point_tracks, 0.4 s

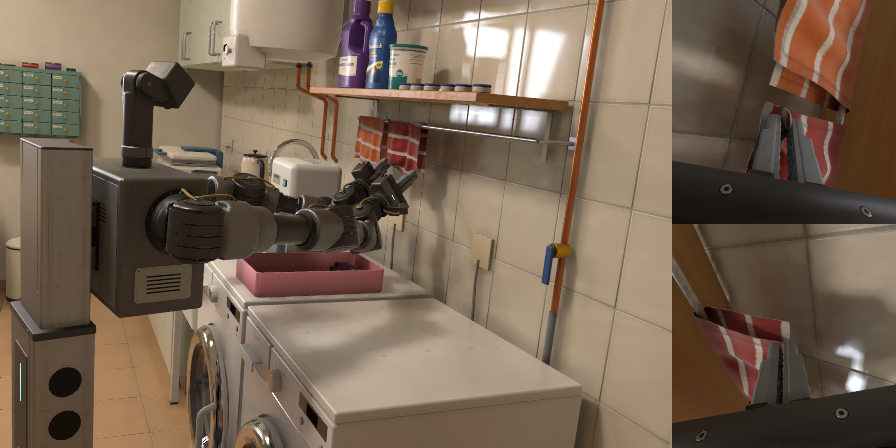R 216 -137 1862, 68 -60 42, 48 80 35, 2. L 149 -184 2008, 54 -60 59, -50 -79 -36, 8. Base. Camera 1375, 8 -98 -18
0: (383.6, 199.4, 1.811)
1: (409.4, 171.5, 1.858)
2: (412.9, 177.9, 1.865)
10: (363.5, 185.2, 1.938)
11: (381.6, 159.0, 2.003)
12: (386.0, 166.7, 2.013)
base: (0.000, 0.000, 0.000)

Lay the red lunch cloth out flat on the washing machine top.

0: (381.2, 197.6, 1.795)
1: (407.1, 170.0, 1.844)
2: (410.6, 176.9, 1.852)
10: (360.7, 184.4, 1.925)
11: (379.7, 159.0, 1.991)
12: (383.4, 165.6, 2.000)
